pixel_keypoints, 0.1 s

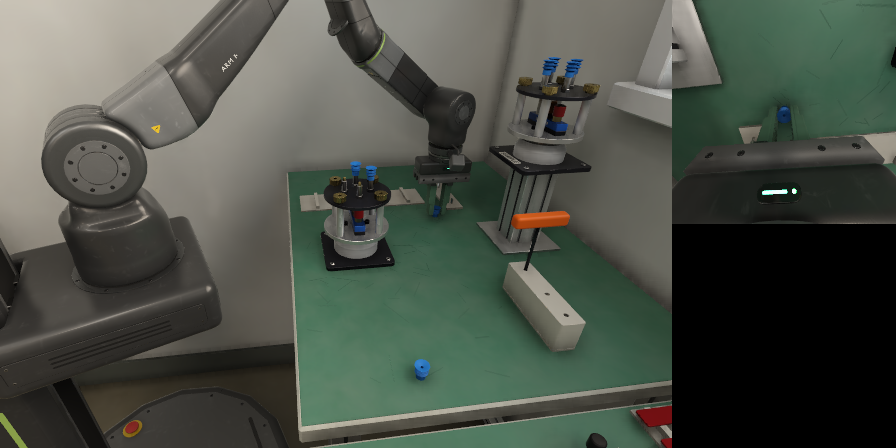R 228 -35 882, 0 86 51, -99 6 -9, 17. Base. Camera 1259, -1 -86 -51

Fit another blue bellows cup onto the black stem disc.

R606392490602467490594468492
